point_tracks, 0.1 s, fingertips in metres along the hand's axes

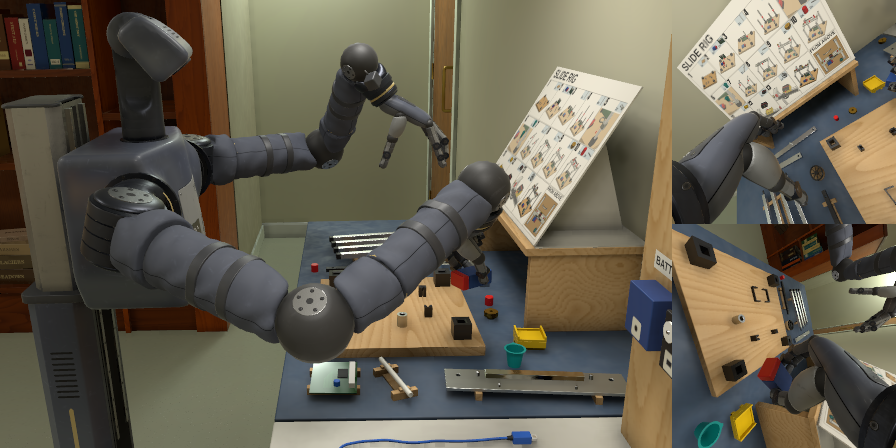R 227 80 1083, 43 76 48, -49 -25 83, 29, tips 15 23 124, 24 68 126, 6 67 126, -10 43 56, -22 42 51. L 154 -124 1302, 2 95 30, -100 3 -1, 96, tips 15 12 123, 21 -106 124, 4 -106 125, -13 -107 122, -28 -104 102. Base. Camera 1362, -2 -95 -30
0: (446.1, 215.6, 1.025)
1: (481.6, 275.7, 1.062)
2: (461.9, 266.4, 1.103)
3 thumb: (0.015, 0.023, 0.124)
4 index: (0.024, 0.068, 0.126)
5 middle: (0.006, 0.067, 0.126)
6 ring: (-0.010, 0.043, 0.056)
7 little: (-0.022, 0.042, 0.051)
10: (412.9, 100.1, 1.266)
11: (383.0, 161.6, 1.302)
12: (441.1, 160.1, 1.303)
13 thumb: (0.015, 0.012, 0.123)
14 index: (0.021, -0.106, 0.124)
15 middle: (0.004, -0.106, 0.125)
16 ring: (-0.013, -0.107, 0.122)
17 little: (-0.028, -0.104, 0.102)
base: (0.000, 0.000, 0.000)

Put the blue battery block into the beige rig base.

0: (431.1, 211.9, 1.029)
1: (461.7, 268.7, 1.080)
2: (446.4, 263.0, 1.107)
3 thumb: (0.016, 0.037, 0.121)
4 index: (0.023, 0.061, 0.124)
5 middle: (0.006, 0.060, 0.123)
10: (412.7, 100.1, 1.266)
11: (382.9, 161.6, 1.302)
12: (440.9, 160.1, 1.303)
base: (0.000, 0.000, -0.001)
